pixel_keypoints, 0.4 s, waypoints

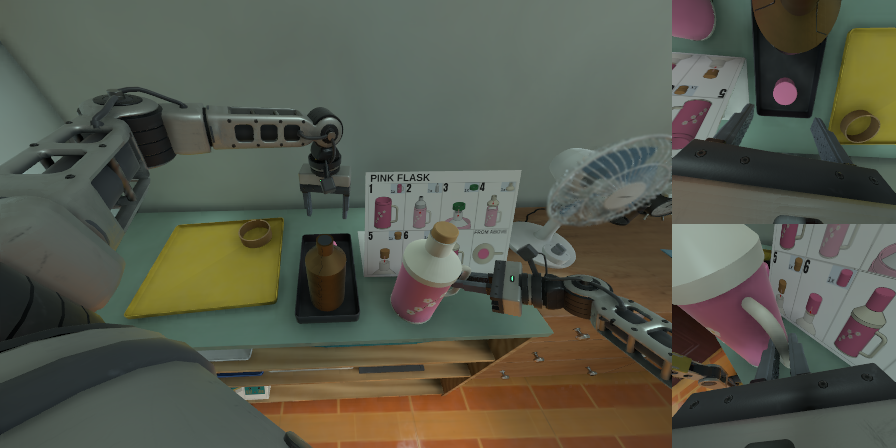R 293 135 543, -74 2 67, 54 -57 62, 14. L -23 -31 569, 0 73 68, -99 -8 10, 80. Base. Head 28 43. Camera 569, 0 -73 -68

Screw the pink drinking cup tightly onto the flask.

R683595502619587510620578495 L488485678474537628506526681 B500500500 E499500
